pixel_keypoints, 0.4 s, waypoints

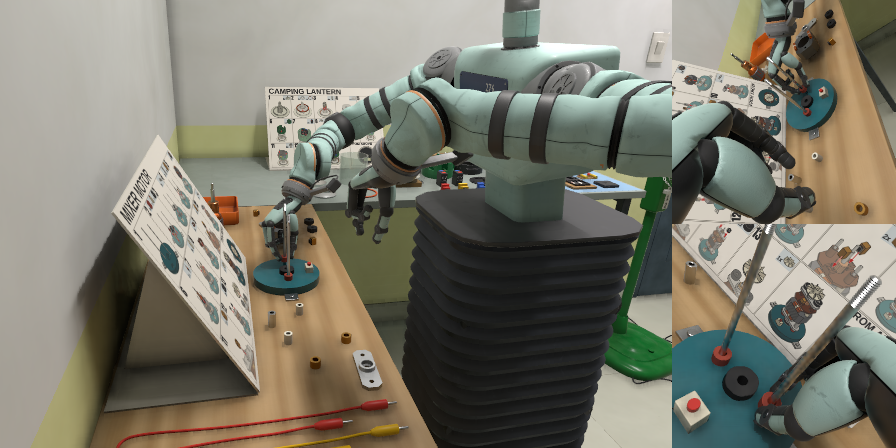R -103 60 975, 12 99 10, -84 16 -52, 4, tips 14 27 105, 13 50 105, 6 37 57. L 46 11 706, -4 93 36, 65 30 -70, 11, tips 13 -23 105, 13 -57 106, 5 -36 62. Base. Camera 452, 4 -93 -36

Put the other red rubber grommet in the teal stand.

R439461503452549502443553505t500500500i500500500m500500500 L536387500540516498523504502t500500500i500500499m500500500 B500500500
